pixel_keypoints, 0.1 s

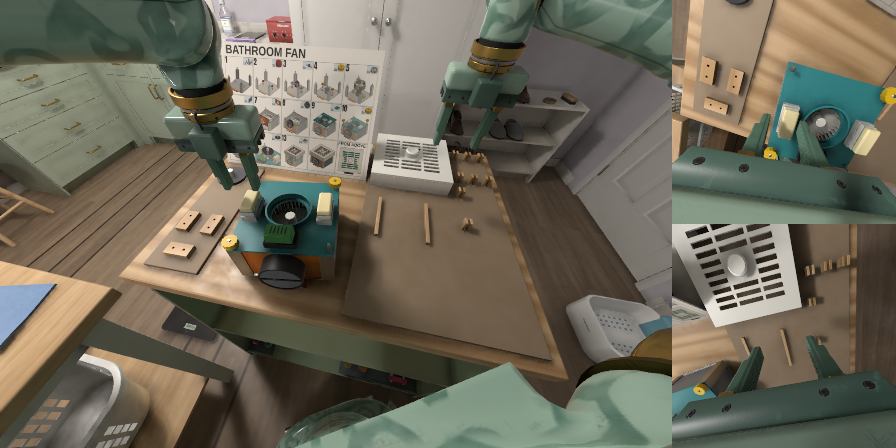R 237 -167 441, 0 64 77, 98 17 -14, 60. L -164 -73 387, 0 62 78, 100 3 -2, 38. Base. Head -17 50. Camera 1265, 0 -64 -77

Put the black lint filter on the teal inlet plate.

R650266501 L360316532409418539377416536 B500500500 E500500
